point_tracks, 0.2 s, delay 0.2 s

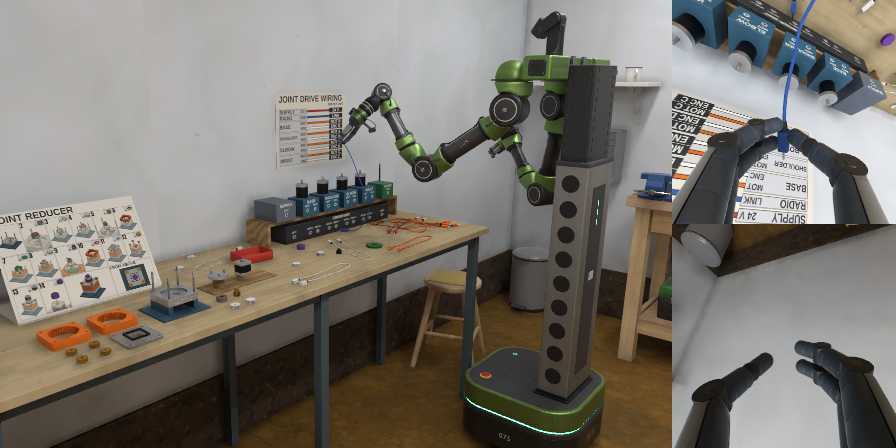R 788 -351 2946, -24 40 89, -86 33 -38, 23, tips 0 -20 145, 12 20 146, -12 20 146. L 24 -337 2395, -56 67 49, -41 29 -87, 6, tips 0 12 144, 12 -10 146, -12 -12 146. Base. Camera 1443, 0 -97 -24
0: (507.3, 139.1, 2.840)
1: (498.5, 150.5, 2.955)
2: (491.8, 153.0, 2.938)
3: (0.000, -0.020, 0.145)
4: (0.012, 0.020, 0.146)
5: (-0.012, 0.020, 0.146)
10: (358.3, 115.9, 2.336)
11: (339.7, 139.2, 2.384)
12: (342.3, 138.2, 2.406)
13: (0.000, 0.012, 0.144)
14: (0.012, -0.010, 0.146)
15: (-0.012, -0.012, 0.146)
base: (0.000, 0.000, 0.000)

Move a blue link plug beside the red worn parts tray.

0: (507.3, 139.1, 2.840)
1: (498.5, 150.5, 2.954)
2: (491.8, 153.0, 2.938)
3: (0.000, -0.021, 0.145)
10: (361.5, 92.0, 2.313)
11: (339.9, 112.1, 2.368)
12: (342.1, 111.5, 2.385)
13: (0.000, 0.000, 0.138)
14: (0.012, 0.000, 0.142)
15: (-0.012, -0.001, 0.141)
